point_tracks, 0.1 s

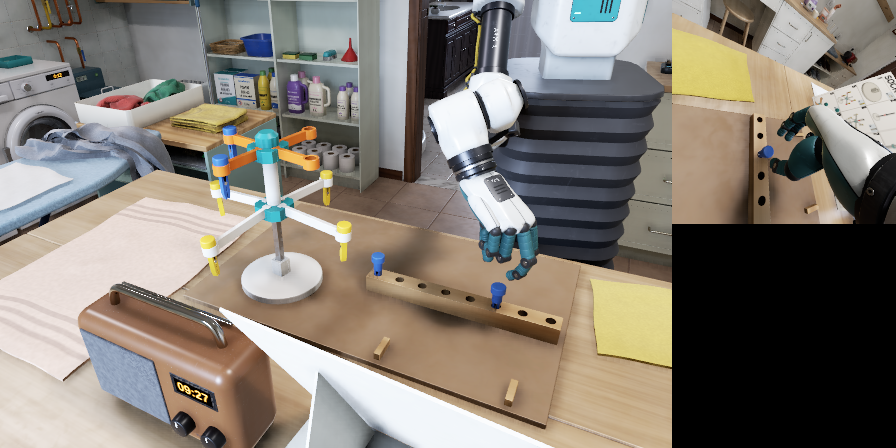R 250 57 754, 3 87 49, 53 40 -75, 37, tips 15 21 125, 24 72 126, 6 73 125, -10 40 66, -22 39 59. Base. Camera 553, -4 -87 -49
0: (512.0, 188.4, 0.696)
1: (486.8, 252.4, 0.775)
2: (516.1, 269.4, 0.733)
3: (0.015, 0.021, 0.125)
4: (0.024, 0.072, 0.126)
5: (0.006, 0.073, 0.125)
6: (-0.010, 0.040, 0.066)
7: (-0.022, 0.039, 0.059)
base: (0.000, 0.000, 0.000)

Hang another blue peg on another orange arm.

0: (510.7, 193.3, 0.700)
1: (485.8, 256.4, 0.780)
2: (514.9, 273.6, 0.737)
3: (0.015, 0.021, 0.124)
4: (0.024, 0.073, 0.126)
